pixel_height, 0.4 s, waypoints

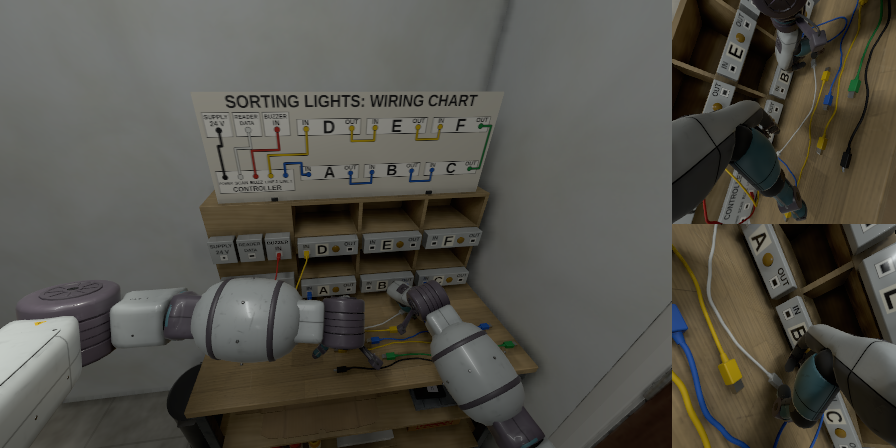R 243 673 622, 37 88 30, -49 -9 87, 13, tips 24 34 133, 26 82 135, 9 54 93. L -15 583 455, -43 88 20, -42 0 -91, 85, tips 21 14 152, 21 -129 153, 9 -54 93. Base. Head 0 29. Camera 696, 0 48 88, 100 0 0

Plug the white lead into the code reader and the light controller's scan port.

R403310002500499499501t500500501i500500500m500500500 L330329112500500500499t500500500i500500500m500500499 B500500500
